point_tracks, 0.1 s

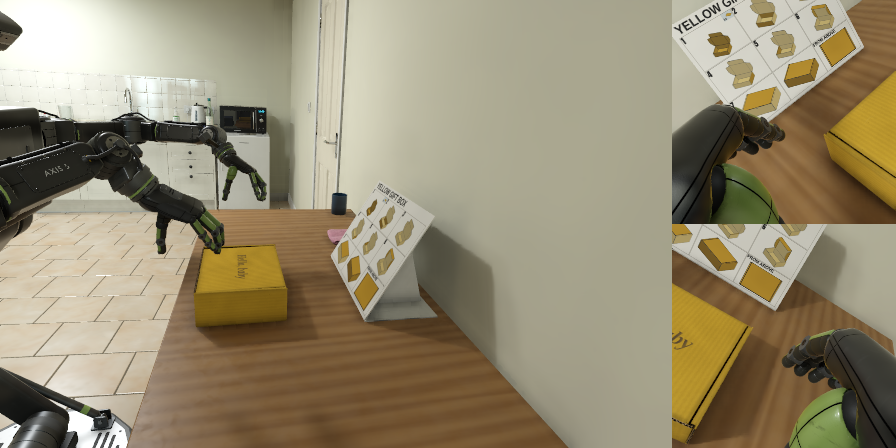R -289 42 807, -1 89 46, 98 -9 19, 90, tips 15 -6 124, 21 99 125, 4 99 125, -12 100 122, -27 96 107. L -289 -84 1263, -1 100 -3, -99 0 14, 96, tips 15 10 123, 21 -102 125, 4 -104 125, -12 -105 121, -27 -103 103. Base. Camera 511, 5 -95 -29
0: (178.9, 188.2, 0.752)
1: (159.7, 247.2, 0.796)
2: (217.6, 241.6, 0.817)
3: (0.015, -0.006, 0.124)
4: (0.021, 0.099, 0.125)
5: (0.004, 0.099, 0.125)
6: (-0.012, 0.100, 0.122)
7: (-0.027, 0.096, 0.107)
10: (242.2, 157.4, 1.266)
11: (223.9, 196.0, 1.271)
12: (259.7, 195.7, 1.255)
13: (0.015, 0.010, 0.123)
14: (0.021, -0.102, 0.125)
15: (0.004, -0.104, 0.125)
16: (-0.012, -0.105, 0.121)
17: (-0.027, -0.103, 0.103)
base: (0.000, 0.000, 0.000)

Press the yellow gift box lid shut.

0: (179.7, 188.3, 0.751)
1: (160.3, 247.3, 0.795)
2: (218.2, 241.9, 0.817)
7: (-0.028, 0.099, 0.105)
10: (242.5, 157.5, 1.267)
11: (224.3, 196.1, 1.272)
12: (259.9, 195.9, 1.256)
14: (0.021, -0.103, 0.125)
